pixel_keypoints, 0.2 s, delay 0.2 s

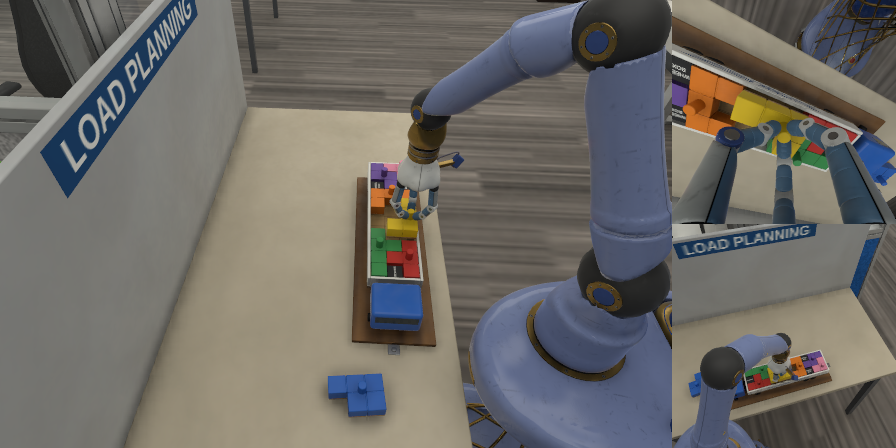R 166 -27 957, -2 72 70, -14 69 -71, 10, tips 0 -13 146, 11 6 146, -12 7 146. Base. Camera 803, 1 -69 -72

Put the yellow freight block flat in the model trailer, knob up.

R581420508573481503573489511t500514492i481491488m519488487
